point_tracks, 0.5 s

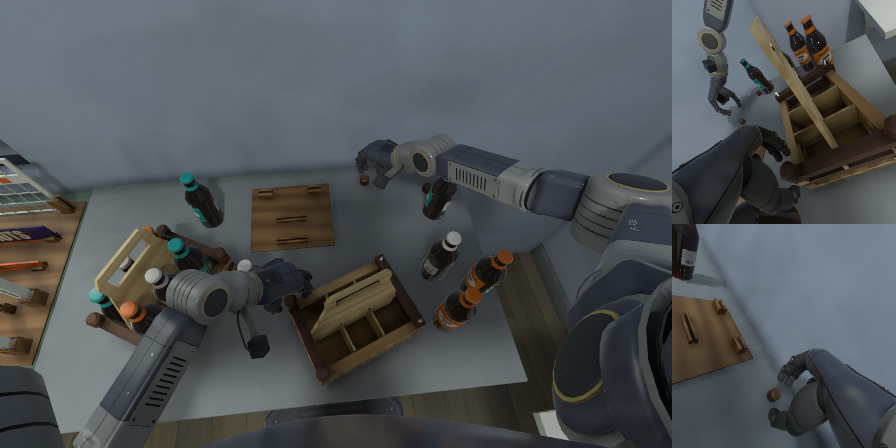R 89 -125 846, -8 40 91, -61 -74 27, 39, tips 15 20 125, 24 74 125, 7 74 126, -9 40 67, -21 39 59. L -94 155 675, 0 50 87, -79 53 -30, 42, tips 15 -18 125, 24 -76 126, 6 -76 125, -10 -40 66, -22 -39 59. Base. Head -6 60. Camera 775, 0 -50 -87
0: (379.1, 145.7, 0.737)
1: (377.0, 182.6, 0.838)
2: (362.4, 166.5, 0.854)
3: (0.015, 0.020, 0.125)
4: (0.024, 0.074, 0.125)
5: (0.007, 0.074, 0.126)
6: (-0.009, 0.040, 0.067)
7: (-0.021, 0.039, 0.059)
10: (280.8, 278.1, 0.571)
11: (276.5, 307.9, 0.666)
12: (301.9, 289.6, 0.685)
13: (0.015, -0.018, 0.125)
14: (0.024, -0.076, 0.126)
15: (0.006, -0.076, 0.125)
16: (-0.010, -0.040, 0.066)
17: (-0.022, -0.039, 0.059)
base: (0.000, 0.000, 0.000)
head: (-0.100, 1.050)

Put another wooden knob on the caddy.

0: (374.9, 144.3, 0.787)
1: (372.1, 177.7, 0.890)
2: (360.8, 164.7, 0.904)
3: (0.015, 0.024, 0.124)
4: (0.024, 0.071, 0.125)
5: (0.007, 0.070, 0.125)
6: (-0.009, 0.040, 0.066)
10: (280.9, 278.2, 0.571)
11: (276.6, 308.0, 0.666)
12: (302.0, 289.7, 0.685)
17: (-0.021, -0.039, 0.059)
head: (-0.102, 1.049)
